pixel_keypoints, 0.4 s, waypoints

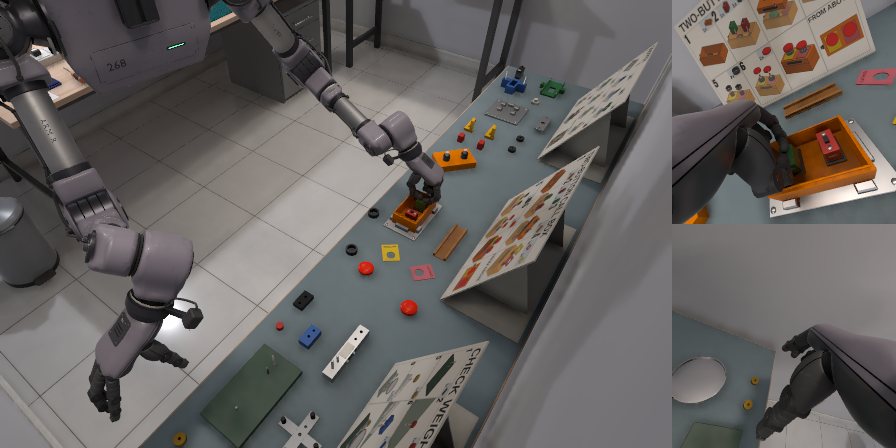R -295 253 706, 8 75 66, -76 48 -45, 96, tips 15 -12 123, 26 105 124, 5 106 125, -16 106 122, -40 102 103. L 245 -63 1258, -1 75 66, -90 -29 32, 0, tips 15 -35 108, 21 -52 109, 5 -45 63, -12 -43 56, -28 -40 51. Base. Camera 1720, -2 -68 -73

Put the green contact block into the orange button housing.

R282673500 L592410499583462499589465499t503484492i499514489m500500501r500500500l500500500 B500500500
